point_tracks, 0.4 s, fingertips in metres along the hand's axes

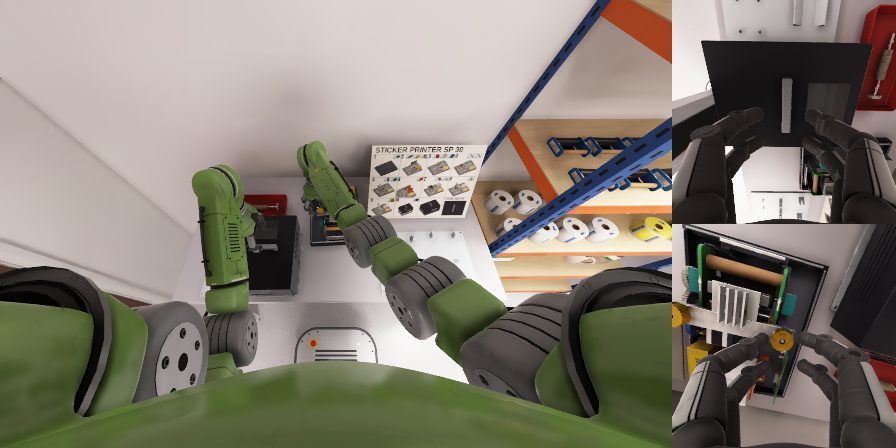R -66 -65 862, 0 50 86, -95 28 -16, 32, tips 18 -24 146, 18 24 147, -18 23 147, -18 -24 147. L -252 43 696, 0 50 87, 0 -87 50, 46, tips 18 31 147, 18 -31 147, -18 -31 146, -18 31 147. Base. Head 0 60. Camera 827, 0 -50 -87
0: (315.4, 185.8, 0.758)
1: (324.2, 204.2, 0.866)
2: (311.3, 207.8, 0.857)
3 thumb: (0.018, -0.024, 0.146)
4 index: (0.018, 0.024, 0.147)
5 middle: (-0.018, 0.023, 0.147)
6 ring: (-0.018, -0.024, 0.147)
10: (239.8, 216.9, 0.592)
11: (255.9, 227.6, 0.712)
12: (252.1, 246.7, 0.679)
13 thumb: (0.018, 0.031, 0.147)
14 index: (0.018, -0.031, 0.147)
15 middle: (-0.018, -0.031, 0.146)
16 ring: (-0.018, 0.031, 0.147)
base: (0.000, 0.000, 0.000)
head: (0.002, 1.048)

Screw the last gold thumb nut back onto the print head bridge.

0: (313.6, 186.6, 0.756)
1: (321.8, 203.1, 0.868)
2: (310.7, 210.0, 0.852)
3 thumb: (0.018, -0.025, 0.146)
4 index: (0.018, 0.025, 0.146)
5 middle: (-0.018, 0.024, 0.147)
6 ring: (-0.018, -0.023, 0.146)
10: (239.9, 216.9, 0.592)
11: (255.9, 227.5, 0.712)
12: (252.2, 246.8, 0.679)
13 thumb: (0.018, 0.030, 0.147)
14 index: (0.018, -0.031, 0.146)
15 middle: (-0.018, -0.032, 0.146)
16 ring: (-0.018, 0.032, 0.147)
